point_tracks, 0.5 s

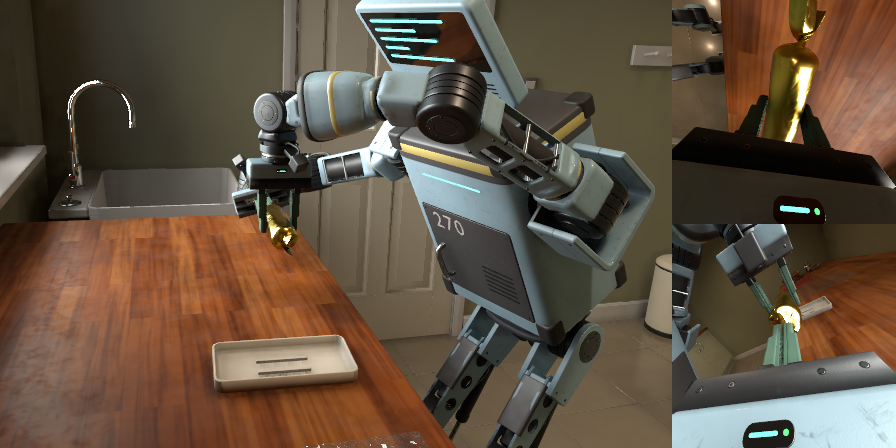R -136 -26 1280, 27 28 -92, -94 27 -19, 2. L -107 1 1179, -4 96 29, -97 4 -26, 45. Camera 495, 4 -96 -29
0: (257.8, 195.3, 1.391)
1: (272.4, 208.5, 1.282)
2: (261.8, 211.4, 1.278)
10: (278.3, 159.8, 1.144)
11: (259.6, 224.4, 1.171)
12: (294.4, 223.1, 1.188)

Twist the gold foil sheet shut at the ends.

0: (258.3, 194.9, 1.390)
1: (272.1, 206.5, 1.280)
2: (262.6, 213.1, 1.279)
10: (278.5, 159.4, 1.144)
11: (261.1, 224.0, 1.171)
12: (293.4, 222.9, 1.187)
